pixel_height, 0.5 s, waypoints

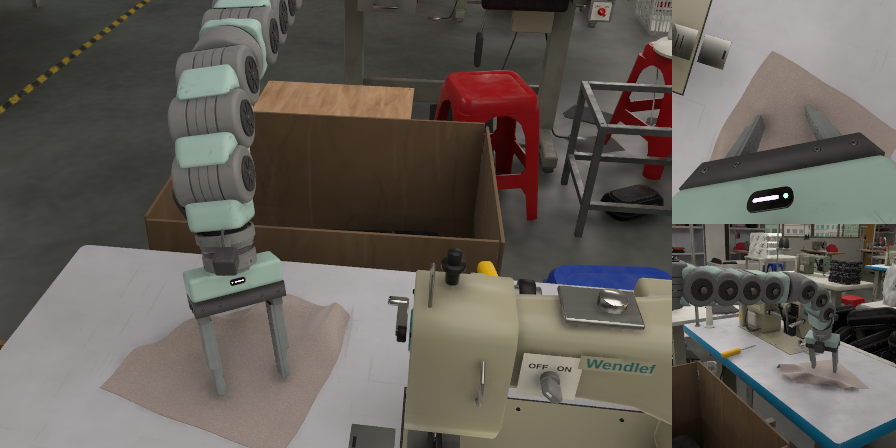R -107 624 605, 14 94 -32, -92 0 -39, 70. Base. Camera 641, 0 55 83, 100 0 0

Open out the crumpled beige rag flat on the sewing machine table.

R227361011511523502500 B500500500
